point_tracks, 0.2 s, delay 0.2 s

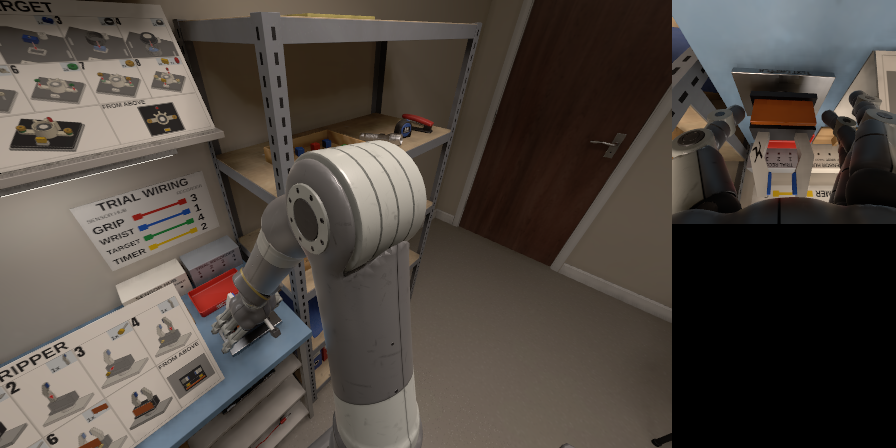R -247 278 776, -30 57 77, -73 38 -56, 107, tips 0 -66 175, 30 93 177, 0 64 178, -30 93 177. Base. Camera 772, 0 -81 -59
0: (253.1, 304.4, 0.684)
1: (269.6, 305.8, 0.812)
2: (230.1, 331.1, 0.741)
3: (0.000, -0.066, 0.175)
4: (0.030, 0.093, 0.177)
5: (0.000, 0.064, 0.178)
6: (-0.030, 0.093, 0.177)
base: (0.000, 0.000, 0.000)

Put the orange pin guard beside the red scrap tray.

0: (253.0, 304.4, 0.685)
1: (267.6, 306.8, 0.809)
2: (232.3, 329.5, 0.745)
3: (0.000, -0.057, 0.175)
5: (0.000, 0.053, 0.178)
6: (-0.030, 0.094, 0.177)
